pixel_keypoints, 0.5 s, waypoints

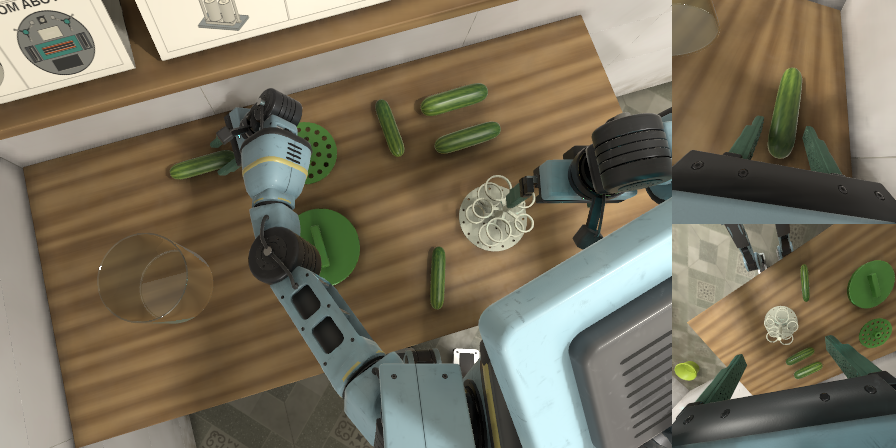R 321 -36 768, 0 19 98, -100 0 0, 110. L -252 -146 1133, -68 34 65, -29 -94 18, 56. Base. Camera 1118, 0 -19 -98

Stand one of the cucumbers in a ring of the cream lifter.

R753429500 L415366511380380510389426510 B500500500
